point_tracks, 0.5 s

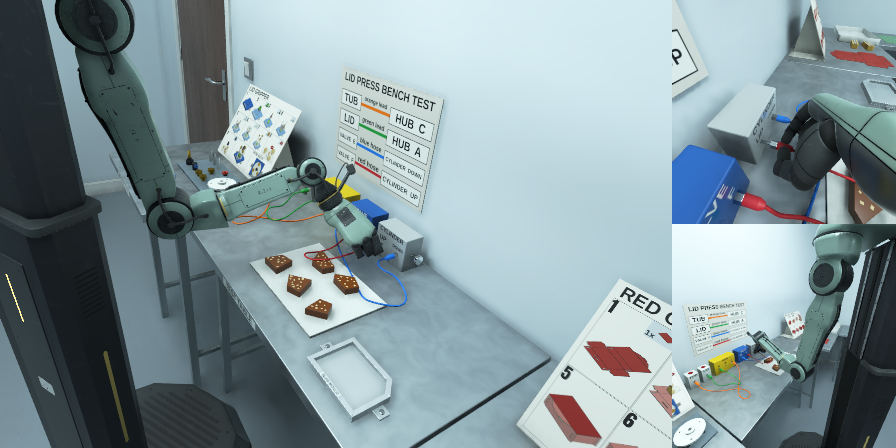R 92 69 1140, 34 63 70, 51 51 -70, 0, tips 22 42 128, 24 67 131, 8 53 77, -13 51 69. Base. Camera 641, 8 -87 -49
0: (356.1, 220.1, 1.056)
1: (367.6, 246.7, 1.147)
2: (371.8, 250.9, 1.133)
3: (0.022, 0.042, 0.128)
4: (0.024, 0.067, 0.131)
5: (0.008, 0.053, 0.077)
6: (-0.013, 0.051, 0.069)
base: (0.000, 0.000, 0.000)

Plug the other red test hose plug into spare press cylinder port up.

0: (363.8, 217.5, 1.070)
1: (374.6, 243.9, 1.161)
2: (378.8, 247.9, 1.147)
3: (0.027, 0.067, 0.113)
4: (0.031, 0.042, 0.113)
5: (0.008, 0.054, 0.076)
6: (-0.013, 0.052, 0.068)
